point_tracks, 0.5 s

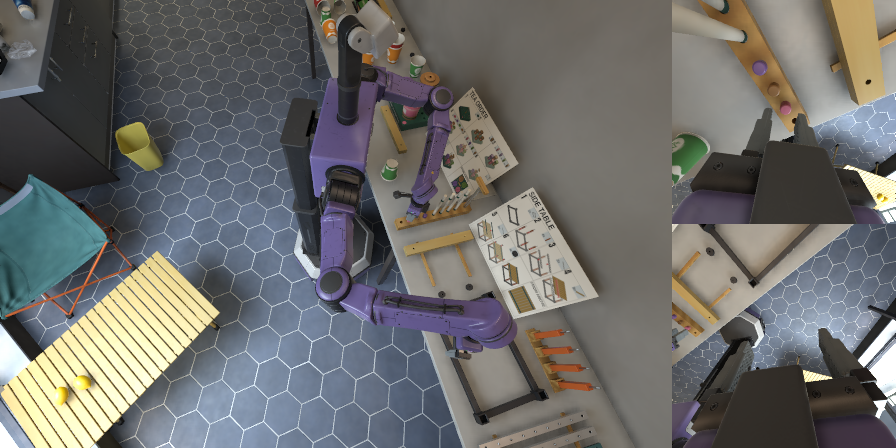R 298 277 788, 0 41 91, -17 90 -40, 94. L 320 -40 1306, 0 40 91, -44 82 -36, 34. Base. Camera 1264, 0 -41 -91
0: (470.5, 326.4, 0.678)
1: (452.1, 308.8, 0.811)
2: (451.4, 355.2, 0.765)
10: (417.5, 200.3, 1.196)
11: (408.4, 218.8, 1.296)
12: (412.8, 208.5, 1.315)
base: (0.000, 0.000, 0.000)

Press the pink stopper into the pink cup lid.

0: (470.5, 325.9, 0.678)
1: (452.1, 308.4, 0.811)
2: (451.4, 354.8, 0.765)
10: (417.1, 201.4, 1.200)
11: (408.1, 220.0, 1.300)
12: (412.5, 209.7, 1.320)
